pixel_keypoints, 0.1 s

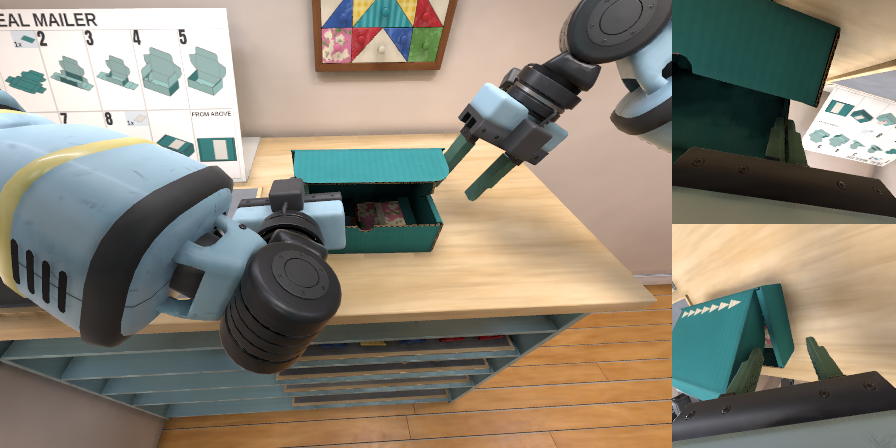R 178 -59 387, -41 65 64, 91 26 32, 60. L -53 -53 368, -6 -54 84, -100 8 -2, 2. Base. Head -3 46. Camera 1182, 0 -70 -72

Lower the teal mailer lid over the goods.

R688331507595429504639455507 L454528520455448505468446505 B500500500
